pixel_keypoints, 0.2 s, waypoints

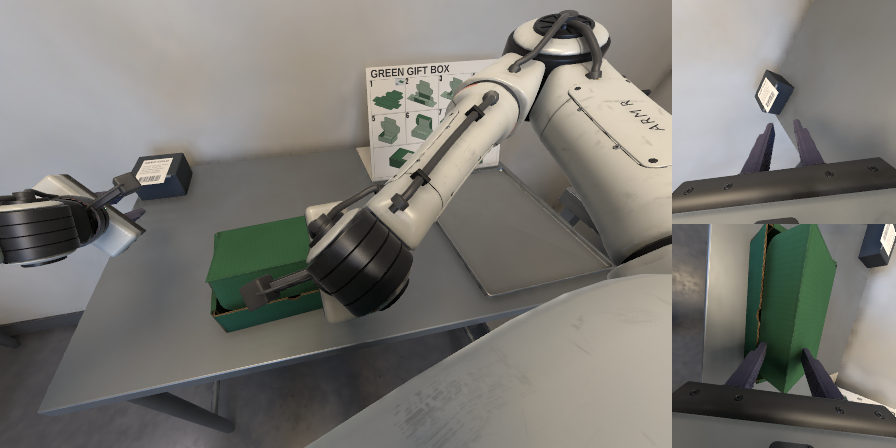R -23 62 447, -15 13 98, -21 -97 10, 63. L -416 -35 523, -35 -17 92, 65 66 37, 34. Base. Head -27 47. Camera 492, 0 -68 -73

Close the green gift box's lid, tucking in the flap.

R494549515491592502482525514 L264474590300468568281436564 B500500500
